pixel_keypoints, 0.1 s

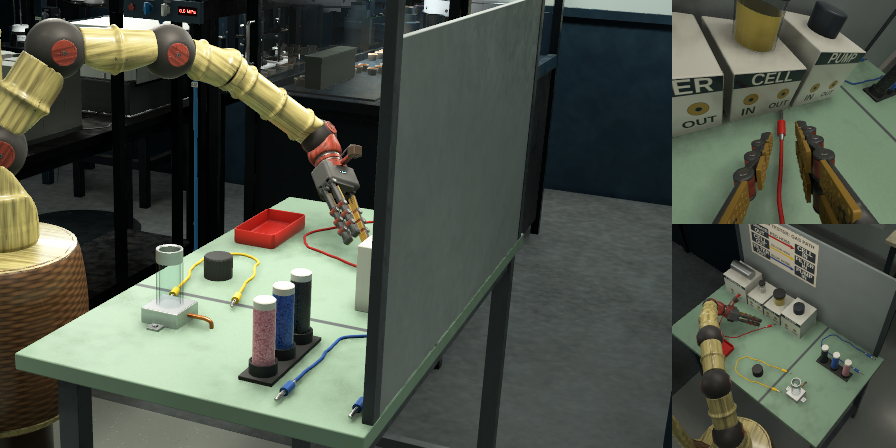R 44 19 2115, 30 77 -56, -73 -19 -66, 28. Camera 720, 4 -95 -30

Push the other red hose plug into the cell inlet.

R509470490535538490519533490
